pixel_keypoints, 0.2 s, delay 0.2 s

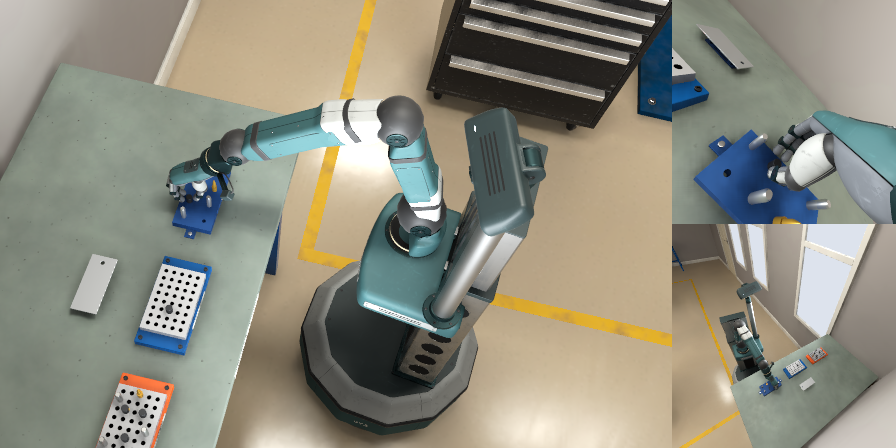R -343 -66 1765, -10 48 87, -99 -14 -4, 17, tips 15 31 124, 24 63 125, 6 63 126. Base. Camera 2451, 10 -48 -87

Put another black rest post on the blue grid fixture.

R351418506363461506344457506t500500500i500500500m500500500 B500500500
